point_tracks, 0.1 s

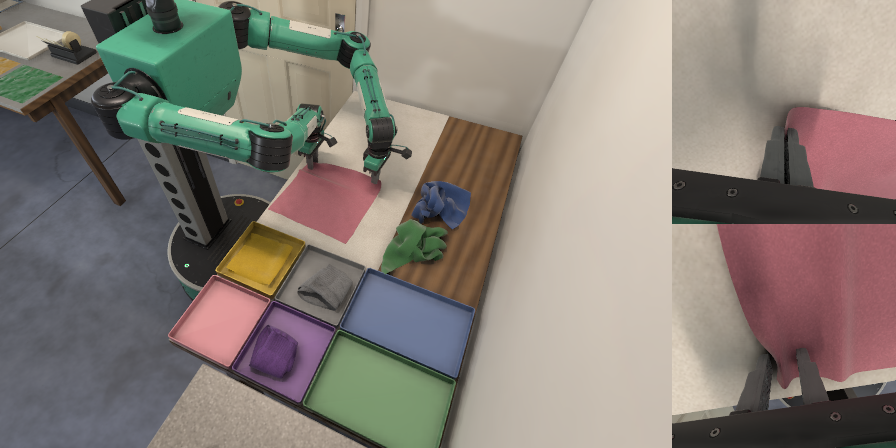R -84 -222 1440, 0 61 79, -43 71 -55, 26. L 134 -153 1350, 0 61 79, -49 69 -54, 2. Base. Camera 1013, 0 -61 -79
0: (310.0, 136.1, 1.345)
1: (314.7, 158.1, 1.453)
2: (308.8, 166.0, 1.427)
10: (377.2, 151.6, 1.255)
11: (372.9, 180.3, 1.344)
12: (375.6, 176.2, 1.356)
base: (0.000, 0.000, 0.000)

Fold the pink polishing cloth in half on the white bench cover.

0: (309.3, 137.8, 1.344)
1: (313.3, 160.6, 1.449)
2: (308.7, 166.8, 1.429)
10: (377.2, 151.7, 1.255)
11: (372.9, 180.3, 1.344)
12: (375.6, 176.3, 1.356)
